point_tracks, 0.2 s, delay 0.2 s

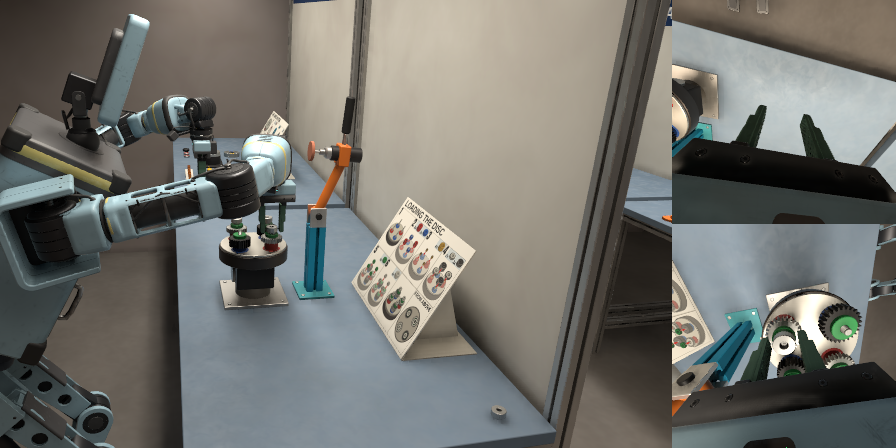R -167 9 1528, -6 94 32, -95 5 -30, 38. L -407 -138 1779, -5 95 32, -27 -32 91, 48. Base. Camera 719, 6 -95 -32
0: (271.8, 181.7, 1.489)
1: (281.7, 225.7, 1.536)
2: (259.8, 226.8, 1.519)
10: (200.0, 138.1, 1.741)
11: (200.2, 174.6, 1.810)
12: (201.6, 180.2, 1.748)
base: (0.000, 0.000, 0.000)

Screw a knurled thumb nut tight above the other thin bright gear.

0: (271.8, 180.9, 1.488)
1: (280.1, 223.7, 1.545)
2: (261.4, 227.4, 1.509)
10: (200.0, 138.0, 1.741)
11: (200.2, 174.6, 1.810)
12: (201.6, 180.2, 1.748)
